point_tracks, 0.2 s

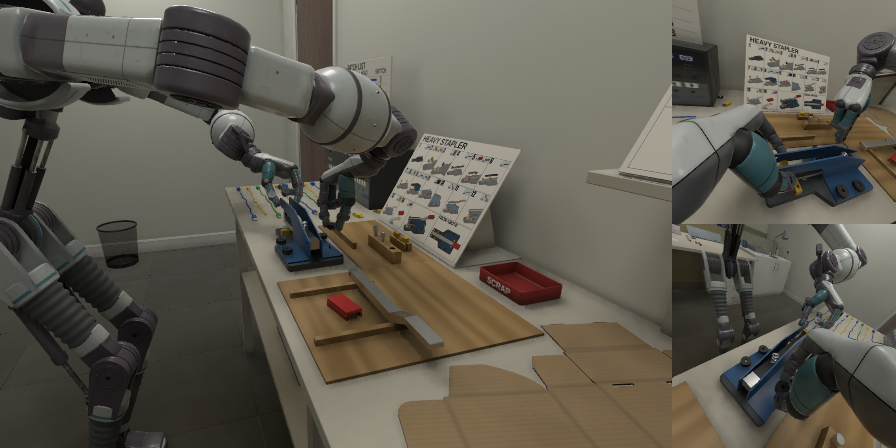R -7 -7 1001, -15 98 15, -68 -22 70, 8, tips 22 38 153, 23 77 155, 9 56 79. L -137 -67 1164, 21 88 -43, -95 9 -29, 17, tips 21 -32 153, 23 -84 154, 9 -55 93. Camera 385, 0 -96 -30
0: (339.7, 169.9, 0.982)
1: (336.0, 221.4, 0.991)
2: (327.9, 218.9, 1.011)
3: (0.022, 0.038, 0.153)
4: (0.023, 0.077, 0.155)
5: (0.009, 0.056, 0.079)
10: (278.8, 163.5, 1.216)
11: (278.8, 199.4, 1.159)
12: (292.1, 198.5, 1.170)
13: (0.021, -0.032, 0.153)
14: (0.023, -0.084, 0.154)
15: (0.009, -0.055, 0.093)

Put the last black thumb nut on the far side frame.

0: (337.5, 175.1, 0.995)
1: (332.6, 225.5, 1.007)
2: (327.1, 223.7, 1.021)
3: (0.022, 0.045, 0.151)
4: (0.024, 0.071, 0.153)
5: (0.009, 0.055, 0.079)
10: (278.8, 163.5, 1.216)
11: (278.8, 199.5, 1.159)
12: (292.2, 198.5, 1.170)
13: (0.021, -0.031, 0.153)
